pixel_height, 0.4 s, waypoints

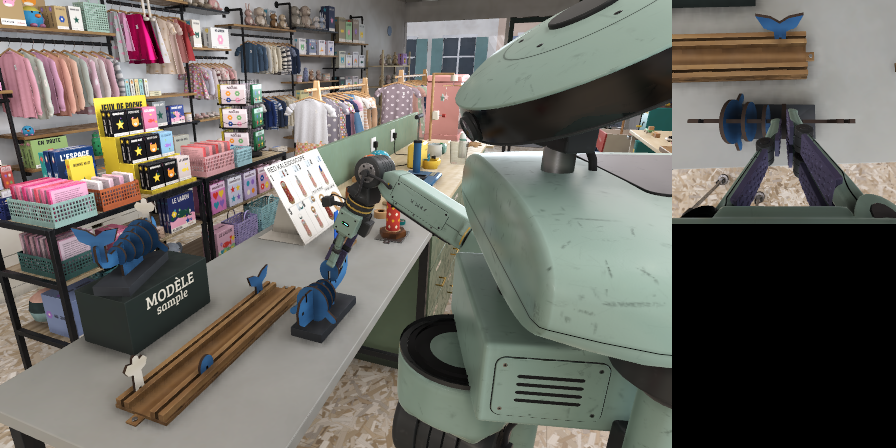R -8 434 997, -37 91 18, 43 0 90, 5. Base. Camera 586, 0 33 94, 100 1 0

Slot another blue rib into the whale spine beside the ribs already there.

R333268127500500500495
